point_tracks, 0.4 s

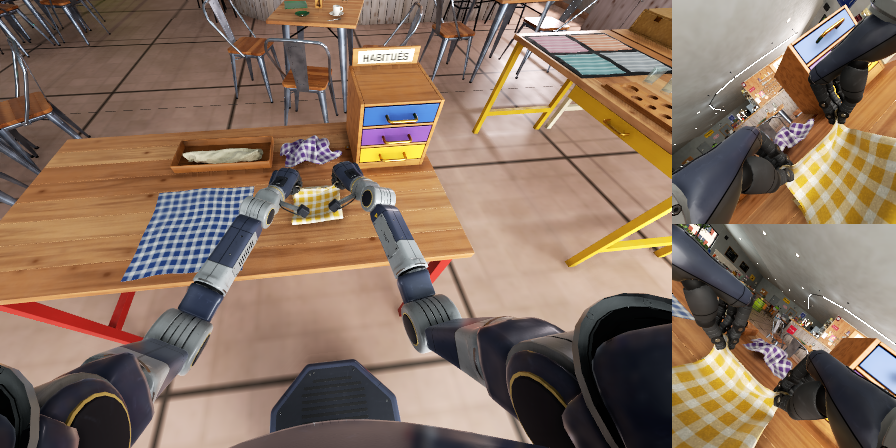R 2 -136 826, -23 12 97, -37 -93 2, 0, tips 15 41 125, 22 52 126, 2 48 125, -13 47 122, -28 49 109. L -125 -119 814, 13 9 99, -21 98 -6, 0, tips 15 -43 125, 20 -56 127, 4 -51 126, -13 -47 122, -28 -49 110. Base. Head -6 54. Camera 662, 0 -58 -81
0: (345.3, 170.0, 0.710)
1: (336.7, 184.5, 0.825)
2: (334.4, 179.0, 0.826)
3: (0.015, 0.041, 0.125)
4: (0.022, 0.052, 0.126)
5: (0.002, 0.048, 0.125)
6: (-0.013, 0.047, 0.122)
7: (-0.028, 0.049, 0.109)
10: (284.5, 176.8, 0.696)
11: (295.9, 189.6, 0.814)
12: (297.3, 183.7, 0.815)
13: (0.015, -0.043, 0.125)
14: (0.020, -0.056, 0.127)
15: (0.004, -0.051, 0.126)
16: (-0.013, -0.047, 0.122)
17: (-0.028, -0.049, 0.110)
base: (0.000, 0.000, 0.000)
head: (-0.098, 0.949)

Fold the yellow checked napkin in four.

0: (344.3, 172.4, 0.739)
1: (336.2, 186.6, 0.855)
2: (334.0, 181.2, 0.856)
3: (0.019, 0.075, 0.108)
4: (0.019, 0.032, 0.117)
5: (0.005, 0.040, 0.121)
7: (-0.028, 0.050, 0.109)
10: (286.1, 178.4, 0.723)
11: (296.5, 191.3, 0.841)
12: (297.9, 185.4, 0.843)
13: (0.019, -0.076, 0.109)
14: (0.019, -0.033, 0.118)
15: (0.005, -0.042, 0.121)
17: (-0.028, -0.050, 0.110)
